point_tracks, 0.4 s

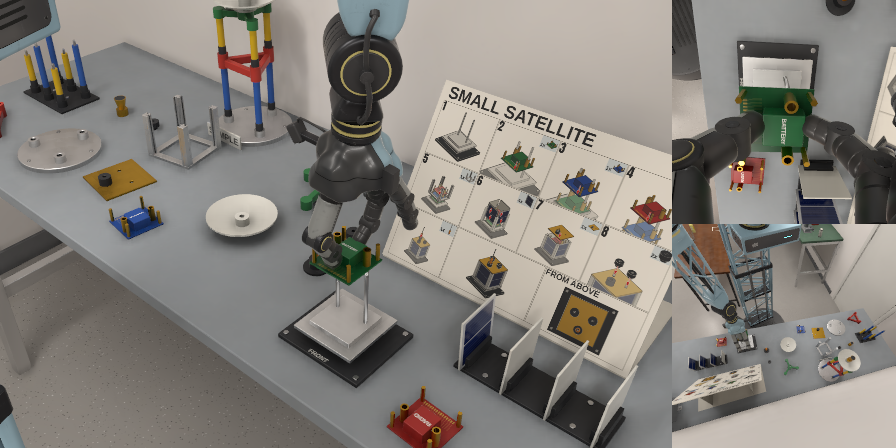R 16 25 996, -4 76 65, 66 -47 59, 32, tips 0 -29 175, 30 99 175, 0 26 178, -30 99 175. Base. Camera 774, 0 -81 -59
0: (352.0, 169.3, 0.918)
1: (333.9, 251.2, 0.981)
2: (359.1, 232.6, 1.011)
3: (0.000, -0.029, 0.175)
4: (0.030, 0.099, 0.175)
5: (0.000, 0.026, 0.178)
6: (-0.030, 0.099, 0.175)
base: (0.000, 0.000, 0.000)

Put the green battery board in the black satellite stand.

0: (351.8, 172.8, 0.922)
1: (337.4, 251.5, 0.989)
2: (355.5, 238.2, 1.011)
3: (0.000, -0.010, 0.169)
5: (0.000, -0.003, 0.167)
